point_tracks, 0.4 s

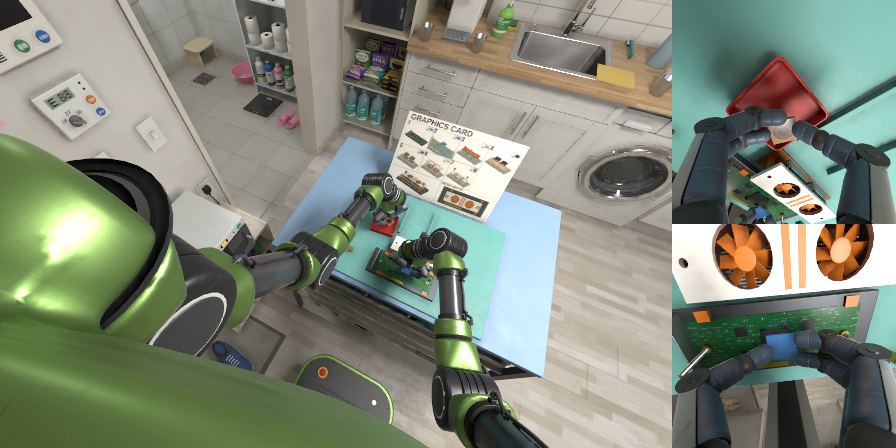R 237 152 923, 6 55 83, 88 36 -30, 19, tips 0 -19 129, 12 18 131, -12 18 131. L 192 -17 1030, 1 54 84, 94 -30 18, 12, tips 0 16 129, 12 -6 130, -12 -20 131. Base. Camera 917, 0 -53 -85
0: (412.7, 252.0, 0.824)
1: (400.7, 266.4, 0.929)
2: (412.1, 271.2, 0.918)
3: (0.000, -0.019, 0.129)
4: (0.012, 0.018, 0.131)
5: (-0.012, 0.018, 0.131)
10: (392.1, 198.8, 0.928)
11: (390.6, 217.2, 1.033)
12: (382.7, 219.8, 1.027)
13: (0.000, 0.016, 0.129)
14: (0.012, -0.006, 0.130)
15: (-0.012, -0.020, 0.131)
base: (0.000, 0.000, 0.000)

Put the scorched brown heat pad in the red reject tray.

0: (409.9, 253.7, 0.832)
1: (400.4, 268.4, 0.936)
2: (407.2, 271.4, 0.929)
3: (0.000, -0.014, 0.127)
4: (0.012, 0.013, 0.129)
5: (-0.012, 0.014, 0.129)
10: (391.5, 198.5, 0.936)
11: (389.5, 216.5, 1.041)
12: (382.4, 219.1, 1.035)
13: (0.000, 0.015, 0.128)
15: (-0.012, -0.017, 0.130)
